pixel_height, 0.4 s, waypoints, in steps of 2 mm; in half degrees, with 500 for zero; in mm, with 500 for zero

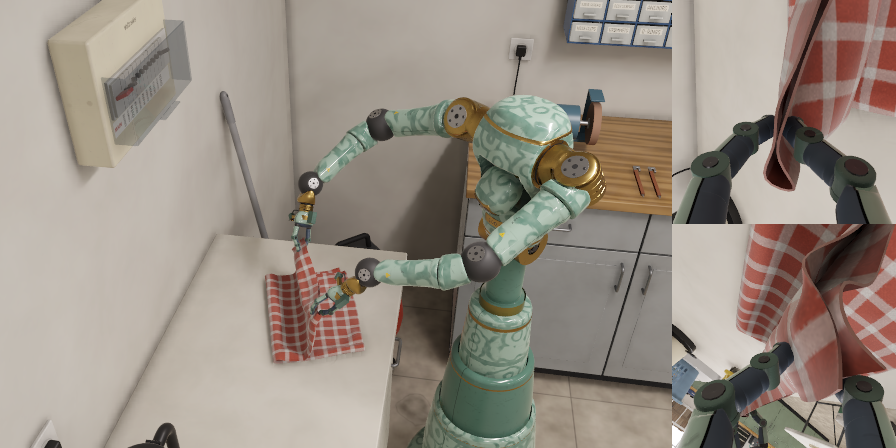R -106 1139 1490, -18 77 -62, 72 53 45, 0, tips 0 0 96, 0 9 99. L -55 1141 1243, -71 70 1, 70 71 5, 0, tips 0 4 99, 0 -7 99. Camera 2169, 0 58 81, 100 1 0

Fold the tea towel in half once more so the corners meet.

R277236537501499496500t500519487i500467476 L296301536496495518500t500476483i500533476
